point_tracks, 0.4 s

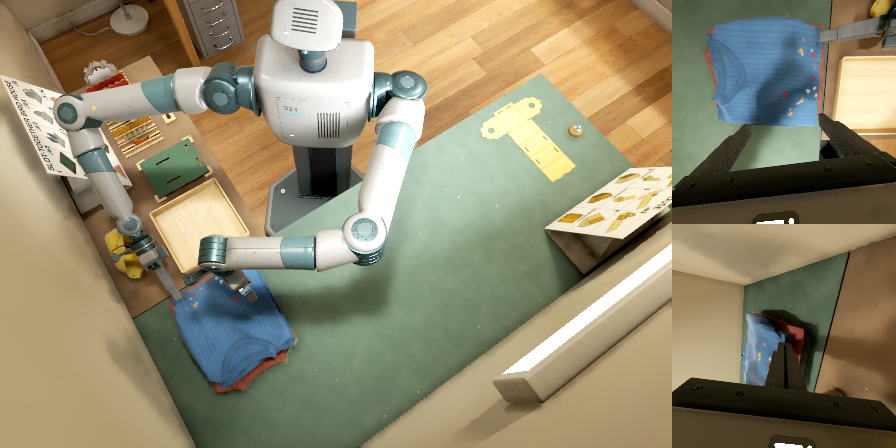R -490 222 1398, 47 85 22, -28 -9 95, 2. L -275 158 1265, -1 35 94, -66 -70 26, 126. Base. Camera 1452, 1 -35 -94
0: (154.5, 262.5, 1.371)
1: (176.1, 295.8, 1.388)
2: (176.4, 294.0, 1.409)
10: (227.4, 268.4, 1.152)
11: (221.1, 260.5, 1.284)
12: (252.6, 299.1, 1.246)
base: (0.000, 0.000, 0.000)

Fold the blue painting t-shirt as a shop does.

0: (153.7, 260.3, 1.377)
1: (175.2, 293.4, 1.394)
2: (175.5, 291.9, 1.413)
10: (227.4, 268.3, 1.152)
11: (221.1, 260.5, 1.284)
12: (252.6, 299.1, 1.246)
